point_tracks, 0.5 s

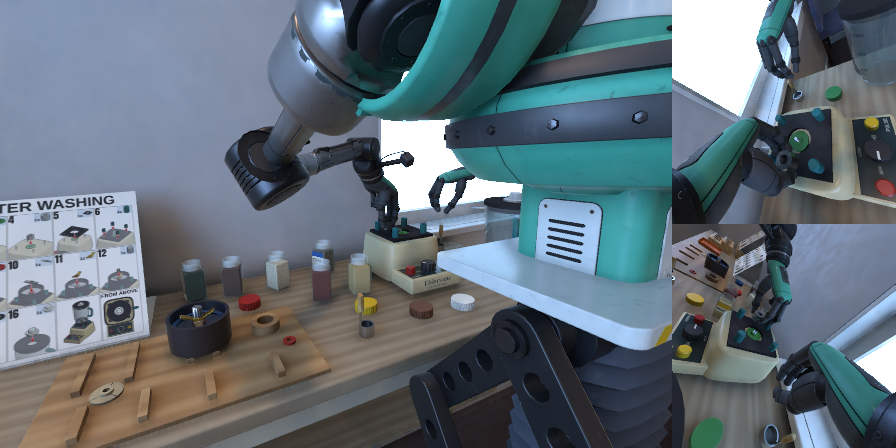R 311 -46 958, -23 94 25, -97 -24 0, 10, tips 15 35 124, 21 59 125, 4 60 125, -12 60 122, -27 62 109. L 135 -4 872, 3 97 23, -54 21 -82, 22, tips 15 -28 124, 24 -65 125, 6 -66 125, -10 -42 57, -22 -41 52. Base. Camera 343, -3 -97 -24
0: (455.0, 166.7, 0.928)
1: (446.6, 208.3, 0.958)
2: (436.7, 205.9, 0.958)
3: (0.015, 0.035, 0.124)
4: (0.021, 0.059, 0.125)
5: (0.004, 0.060, 0.125)
6: (-0.012, 0.060, 0.122)
7: (-0.027, 0.062, 0.109)
10: (386.0, 176.1, 0.844)
11: (382.3, 223.2, 0.855)
12: (388.9, 219.9, 0.889)
13: (0.015, -0.028, 0.124)
14: (0.024, -0.065, 0.125)
15: (0.006, -0.066, 0.125)
16: (-0.010, -0.042, 0.057)
17: (-0.022, -0.041, 0.052)
base: (0.000, 0.000, 0.000)

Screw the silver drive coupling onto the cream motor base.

0: (454.9, 166.7, 0.928)
1: (446.6, 208.3, 0.958)
2: (436.7, 205.9, 0.958)
5: (0.004, 0.059, 0.125)
7: (-0.027, 0.061, 0.109)
10: (388.7, 171.0, 0.845)
11: (387.5, 217.7, 0.860)
12: (389.1, 215.5, 0.885)
13: (0.017, -0.047, 0.119)
14: (0.022, -0.054, 0.122)
15: (0.005, -0.058, 0.122)
16: (-0.010, -0.043, 0.056)
17: (-0.021, -0.041, 0.052)
